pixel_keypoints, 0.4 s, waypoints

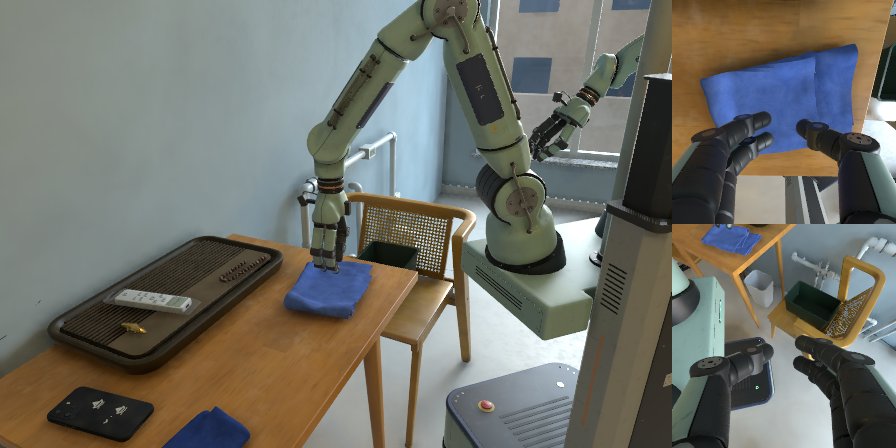R 588 -207 1421, -59 76 26, -7 -38 92, 26, tips 0 -25 176, 15 23 178, -15 24 178. L -6 84 1169, 3 91 41, 39 -39 84, 30, tips 0 27 177, 15 -26 178, -15 -26 178. Camera 1384, -4 -91 -41

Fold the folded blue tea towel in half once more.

R730341500704396497696389503t500500500i500500500m500500500 L491495540496553541490570535t500500500i500500500m500500500
